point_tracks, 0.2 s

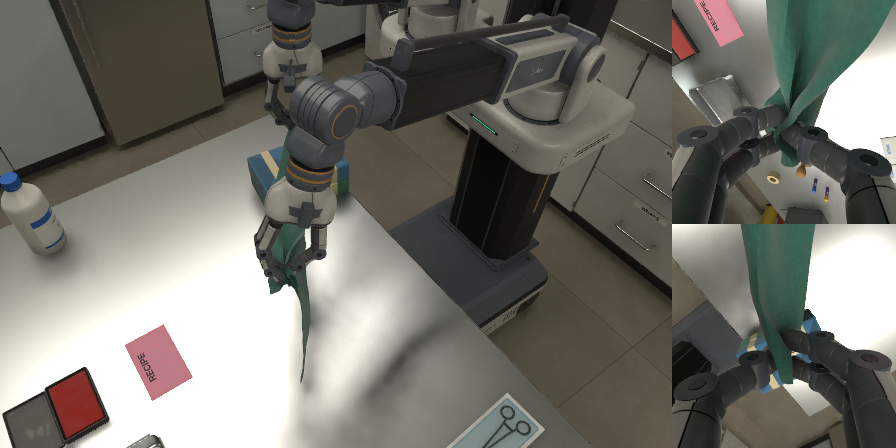R -71 -181 968, -3 67 74, -100 1 -5, 0, tips 0 -6 143, 12 7 144, -12 7 144. L -73 64 798, -24 81 53, 95 9 30, 0, tips 0 6 143, 12 -7 145, -12 -7 145. Camera 1810, 0 -64 -77
0: (291.6, 54.9, 0.879)
1: (299.3, 117.3, 0.969)
2: (287.6, 117.3, 0.968)
3: (0.000, -0.006, 0.143)
4: (0.012, 0.007, 0.144)
5: (-0.012, 0.007, 0.144)
10: (301.6, 197.2, 0.734)
11: (290.4, 268.9, 0.801)
12: (276.6, 267.9, 0.795)
13: (0.000, 0.006, 0.143)
14: (0.012, -0.007, 0.145)
15: (-0.012, -0.007, 0.145)

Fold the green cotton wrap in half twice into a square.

0: (291.6, 54.8, 0.879)
1: (299.3, 117.2, 0.969)
2: (287.6, 117.3, 0.968)
3: (0.000, -0.001, 0.140)
4: (0.012, 0.002, 0.143)
5: (-0.012, 0.003, 0.143)
10: (301.6, 197.2, 0.734)
11: (290.4, 268.8, 0.800)
12: (276.5, 267.9, 0.794)
13: (0.000, -0.002, 0.139)
14: (0.012, 0.000, 0.143)
15: (-0.012, 0.000, 0.142)
